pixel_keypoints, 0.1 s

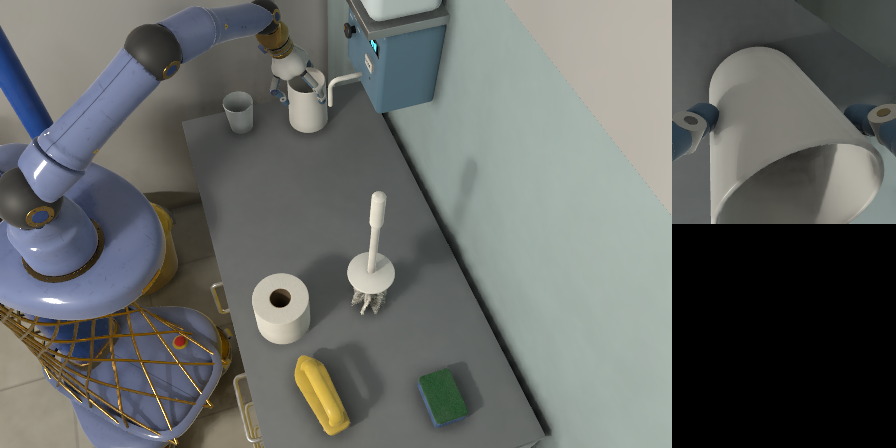R -74 -330 1500, 32 44 84, 90 -41 -13, 92, tips 0 -56 147, 46 26 147, -47 26 147. Camera 1161, 0 -56 -83

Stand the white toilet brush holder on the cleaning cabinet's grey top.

R451252499452313499487287500t500510500i483492498m515492499
